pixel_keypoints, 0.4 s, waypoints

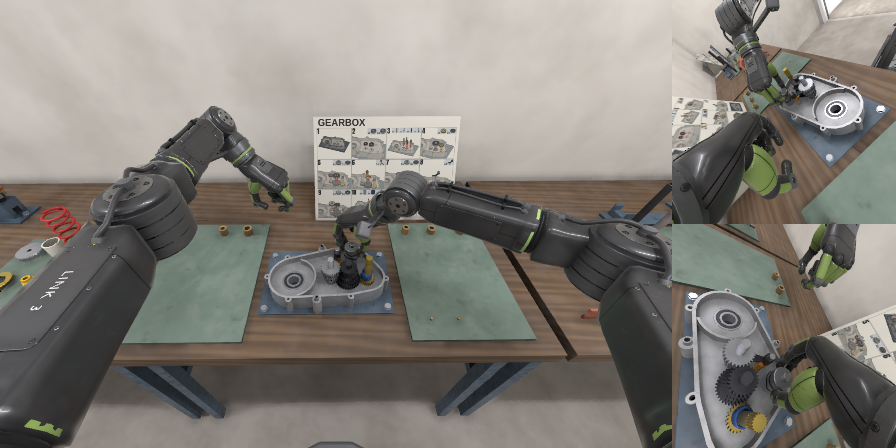R 38 57 650, 2 75 66, -77 -41 49, 29, tips 15 23 124, 24 68 126, 7 67 125, -10 42 56, -22 41 51. L -153 -33 666, 0 73 68, -97 -15 16, 13, tips 18 -27 106, 17 -67 108, 7 -44 74, -10 -40 66, -22 -39 60. Base. Head 0 43. Camera 558, 0 -73 -68

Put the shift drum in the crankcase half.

R516476501526544494505525506t500494500i500509500m500510500r500498506l500498505 L429416500431477501445480500t500500500i500500499m500500500r500500500l500500500 B500500500 E501500
